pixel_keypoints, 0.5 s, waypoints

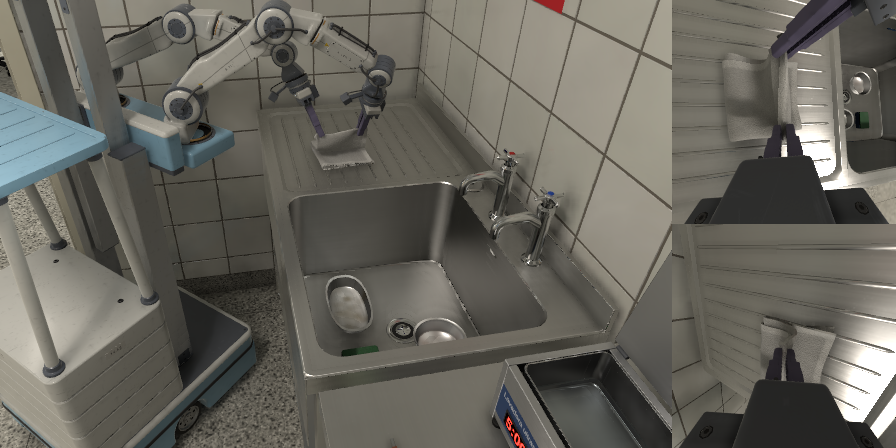R 72 -283 1577, -19 47 86, 22 87 -43, 5. L -47 -272 1559, 40 84 38, 24 31 -92, 7. Camera 1690, 1 -81 -59

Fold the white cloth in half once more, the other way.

R540351498529385497530391500 L472336503490391506488390500
